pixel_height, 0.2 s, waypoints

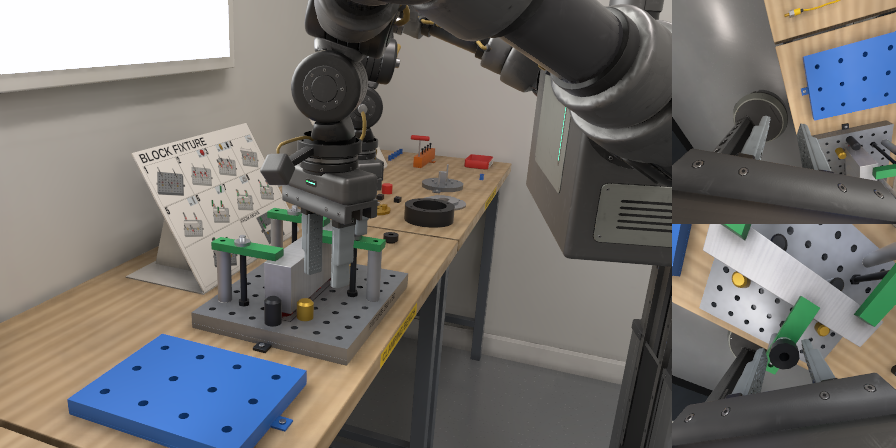R 42 342 1037, 0 100 1, -36 -1 93, 49. L -4 273 652, 0 100 0, -64 0 76, 39. Base. Camera 514, 1 32 95, 100 -3 0

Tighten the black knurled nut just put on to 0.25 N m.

R354222172500442500499 L325268242 B500500500
